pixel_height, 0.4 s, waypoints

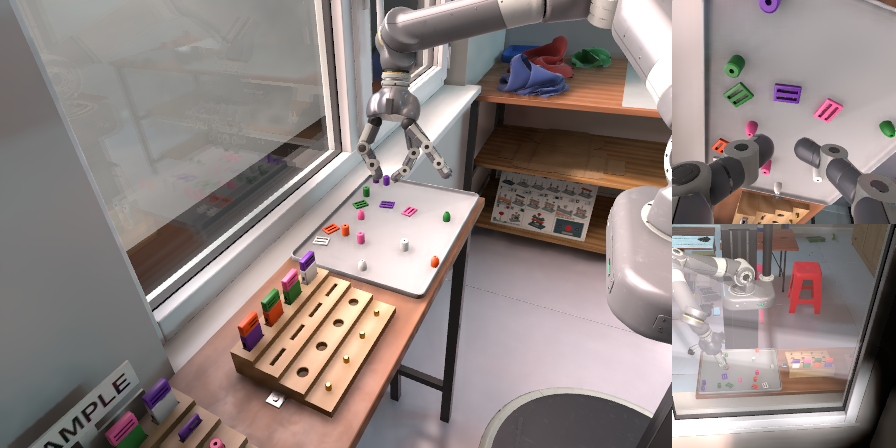R 75 457 868, -14 93 -34, 96 5 -27, 17, tips 0 -21 176, 30 125 157, 0 19 178, -30 124 157. Camera 552, -5 56 83, 100 8 0

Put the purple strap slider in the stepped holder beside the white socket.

R388184053492505497499t500500500i500499501m500500500r500500500
